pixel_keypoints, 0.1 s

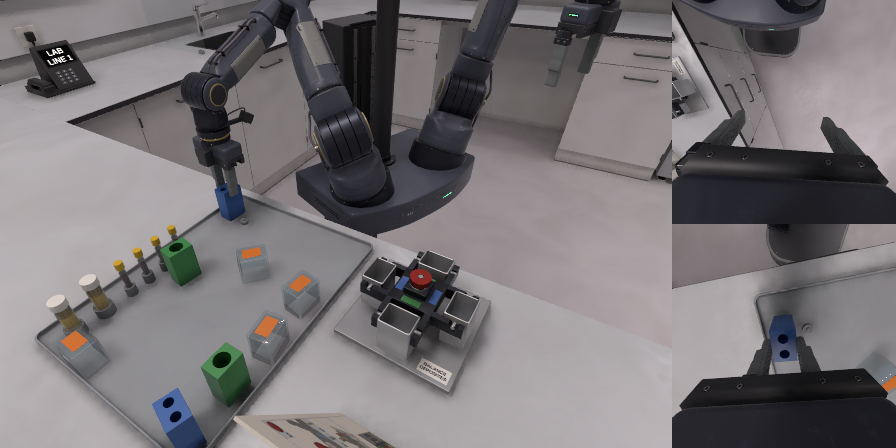R -255 -86 904, 2 79 62, 79 36 -49, 34. L 451 -292 748, 2 78 62, 80 -39 46, 110. Base. Camera 1471, -2 -78 -62

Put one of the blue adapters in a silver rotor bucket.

R379367494383433492396443496 L755168500 B500500500
